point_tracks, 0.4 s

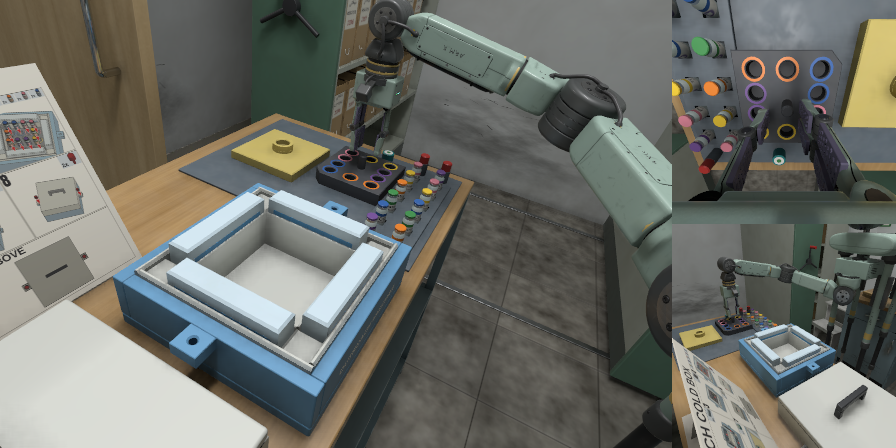R 68 -174 874, -13 81 58, -87 -37 32, 38. Base. Camera 1260, 13 -80 -58
0: (377.3, 87.1, 0.805)
1: (378.8, 146.8, 0.865)
2: (354.8, 138.6, 0.884)
base: (0.000, 0.000, 0.000)

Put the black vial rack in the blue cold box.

0: (376.5, 88.6, 0.806)
1: (377.9, 147.9, 0.867)
2: (354.0, 139.6, 0.886)
